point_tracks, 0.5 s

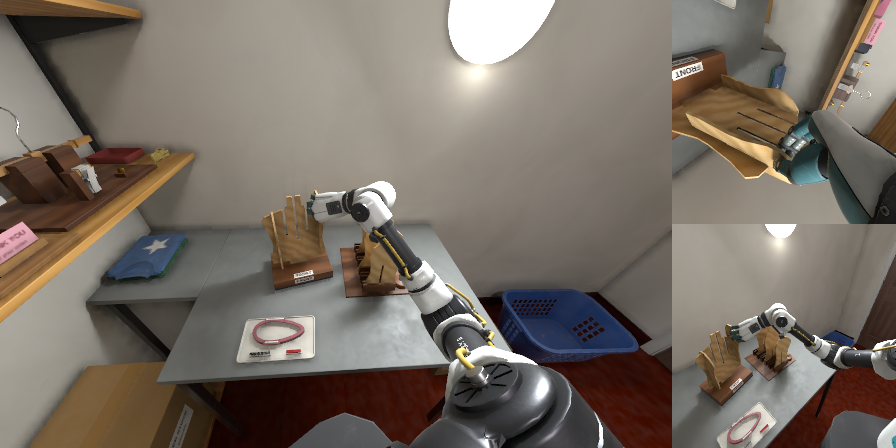R -50 -44 702, -31 -15 94, -92 32 -25, 1, tips 15 40 124, 21 56 126, 5 55 125, -12 53 121, -27 51 110. Base. Head -33 36. Camera 696, 1 -79 -61
0: (329.8, 213.2, 0.590)
1: (322.0, 208.0, 0.705)
2: (315.8, 210.0, 0.700)
3: (0.015, 0.040, 0.124)
4: (0.021, 0.056, 0.126)
5: (0.005, 0.055, 0.125)
6: (-0.012, 0.053, 0.121)
7: (-0.027, 0.051, 0.110)
base: (0.000, 0.000, 0.000)
head: (-0.575, 0.629)

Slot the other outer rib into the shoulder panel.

0: (329.7, 218.8, 0.602)
1: (322.0, 212.8, 0.718)
2: (316.1, 214.7, 0.713)
3: (0.014, 0.056, 0.118)
4: (0.020, 0.046, 0.122)
5: (0.005, 0.050, 0.123)
6: (-0.013, 0.050, 0.120)
7: (-0.027, 0.052, 0.110)
